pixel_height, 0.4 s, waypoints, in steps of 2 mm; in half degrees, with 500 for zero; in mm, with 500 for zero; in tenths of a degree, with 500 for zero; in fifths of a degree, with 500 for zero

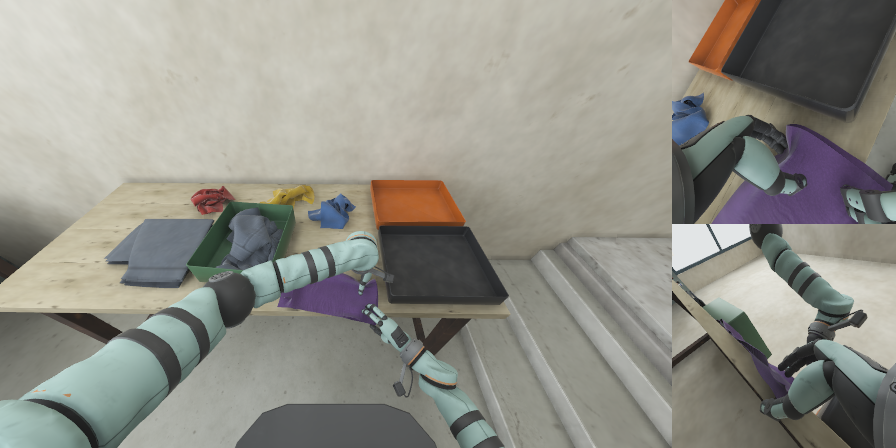R 94 633 265, -52 58 63, -37 -82 44, 44, tips 12 11 105, 18 67 106, 3 68 105. L 81 607 353, -11 94 -33, -32 -35 -88, 40, tips 13 -13 104, 18 -66 106, 4 -66 105. Base. Head 0 40. Camera 1429, 0 70 72, 100 0 0

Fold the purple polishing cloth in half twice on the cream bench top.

R369318400500500500468t500516500i500481500m500483500 L362285411500500500499t500500500i500500500m500500500 B500500500
